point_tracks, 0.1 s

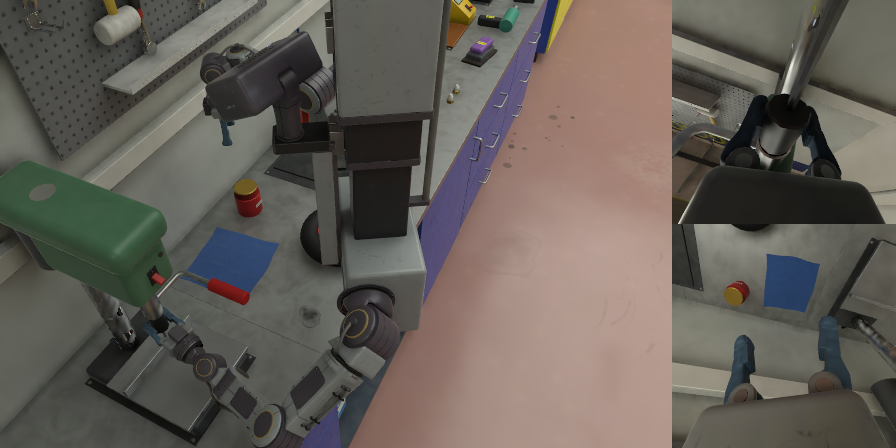R -279 -240 1412, 4 69 72, 6 72 -69, 72. L -426 230 1297, -78 -55 30, -61 58 -53, 34. Base. Camera 2245, -4 -69 -72
0: (218.2, 90.1, 1.326)
1: (228.5, 120.0, 1.444)
2: (225.9, 141.2, 1.380)
10: (191.2, 350.7, 1.261)
11: (146.7, 327.4, 1.282)
12: (164.6, 312.0, 1.311)
base: (0.000, 0.000, 0.000)

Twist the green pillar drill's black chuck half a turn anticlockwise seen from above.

0: (218.4, 90.3, 1.326)
1: (228.8, 120.1, 1.444)
2: (226.1, 141.4, 1.380)
10: (199.1, 343.6, 1.275)
11: (153.7, 323.8, 1.290)
12: (159.1, 317.2, 1.302)
base: (0.000, 0.000, 0.001)
